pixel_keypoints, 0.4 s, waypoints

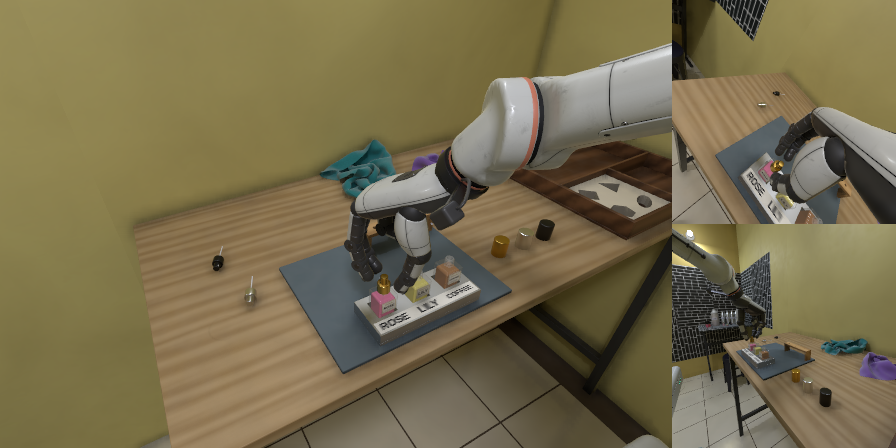R 75 75 592, 3 82 58, -75 -36 55, 32, tips 21 40 177, 33 93 178, 9 94 178, -14 57 94, -30 55 85. Camera 513, -3 -82 -58

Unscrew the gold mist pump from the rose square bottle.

R552475502556590496541561508t500500500i500500500m500500500l500500500
